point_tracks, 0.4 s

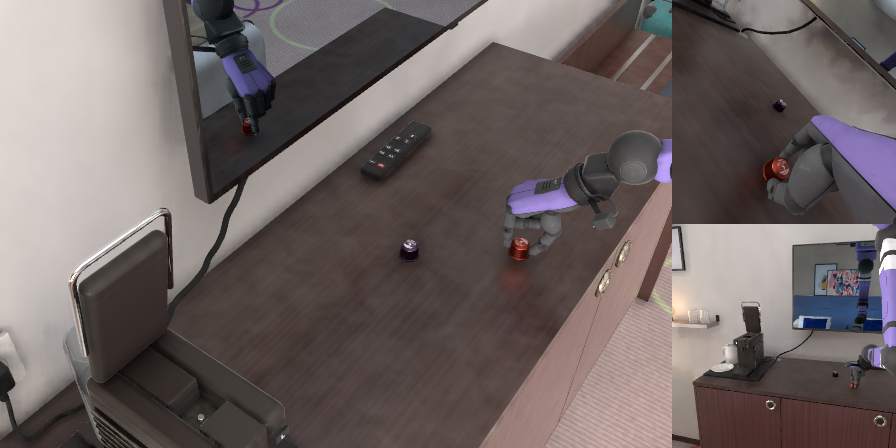R 296 32 1202, -7 73 68, -94 -29 21, 9, tips 15 24 121, 16 65 122, 7 31 74, -8 28 67, -17 31 58. Camera 1779, 0 -75 -66
0: (537.4, 186.1, 1.120)
1: (527.3, 245.2, 1.199)
2: (509.3, 239.9, 1.205)
3: (0.015, 0.024, 0.121)
4: (0.016, 0.065, 0.122)
5: (0.007, 0.031, 0.074)
6: (-0.008, 0.028, 0.067)
7: (-0.017, 0.031, 0.058)

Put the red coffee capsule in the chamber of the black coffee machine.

0: (528.8, 172.9, 1.042)
1: (507.1, 233.1, 1.126)
2: (494.3, 230.2, 1.126)
3: (0.016, 0.034, 0.119)
4: (0.017, 0.056, 0.120)
5: (0.007, 0.032, 0.070)
6: (-0.008, 0.028, 0.065)
7: (-0.016, 0.031, 0.058)
